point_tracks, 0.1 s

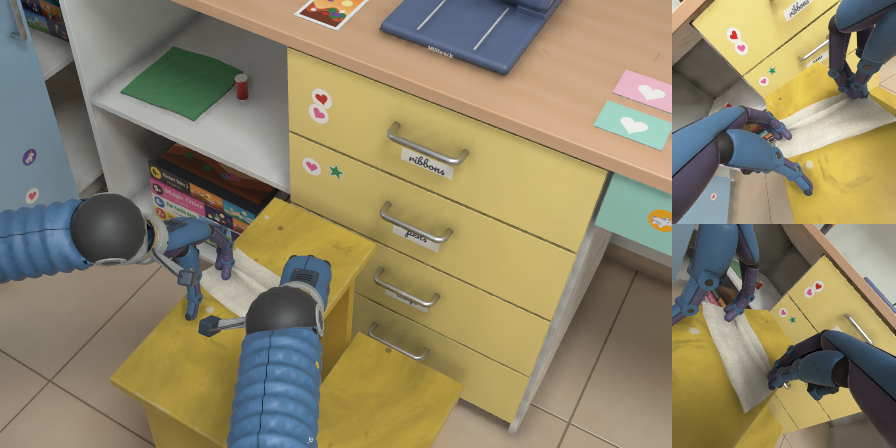R -48 125 1132, 2 48 88, 19 -86 47, 0, tips 15 40 143, 23 46 142, 6 46 143, -10 36 58. L -187 96 1165, 13 72 68, -42 66 -62, 72, tips 15 -1 143, 24 -82 142, 6 -94 140, -9 -31 71. Camera 1448, 3 -67 -74
0: (294.6, 276.2, 1.026)
1: (298.8, 319.1, 1.127)
2: (301.7, 306.0, 1.136)
3: (0.015, 0.040, 0.143)
4: (0.023, 0.046, 0.142)
5: (0.006, 0.046, 0.143)
6: (-0.010, 0.036, 0.058)
10: (182.8, 230.2, 1.083)
11: (187.2, 313.2, 1.137)
12: (220.9, 267.2, 1.194)
13: (0.015, -0.001, 0.143)
14: (0.024, -0.082, 0.142)
15: (0.006, -0.094, 0.140)
16: (-0.009, -0.031, 0.071)

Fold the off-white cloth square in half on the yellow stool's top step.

0: (294.5, 276.3, 1.026)
1: (298.7, 319.2, 1.127)
2: (301.7, 306.0, 1.136)
3: (0.016, 0.056, 0.141)
4: (0.021, 0.039, 0.139)
5: (0.006, 0.037, 0.138)
6: (-0.009, 0.035, 0.058)
10: (184.4, 229.5, 1.086)
11: (188.6, 312.3, 1.140)
12: (222.0, 267.0, 1.197)
15: (0.006, -0.092, 0.142)
16: (-0.009, -0.031, 0.070)
